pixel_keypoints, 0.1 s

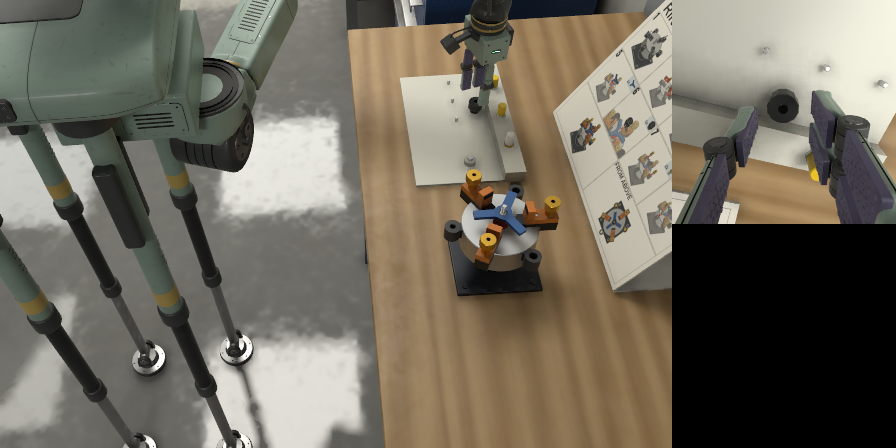R 275 -263 1386, 4 61 79, -31 -75 59, 40. Base. Camera 1009, -4 -61 -79

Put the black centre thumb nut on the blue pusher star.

R648226504647315504633286504
